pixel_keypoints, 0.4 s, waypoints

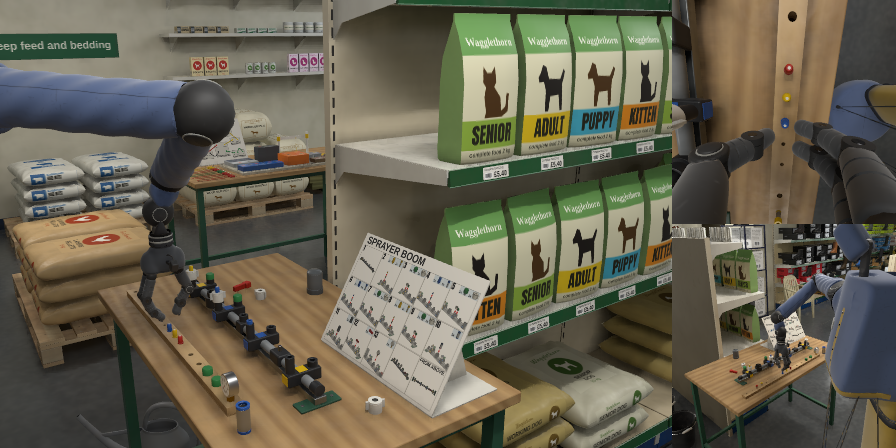R -437 223 1615, 2 96 27, -84 16 -52, 23, tips 0 -23 176, 15 22 178, -15 22 178. Base. Camera 1584, -1 -96 -28

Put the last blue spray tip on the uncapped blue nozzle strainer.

R328567501340628502324635502t500500500i500500500m500500500 B500500500
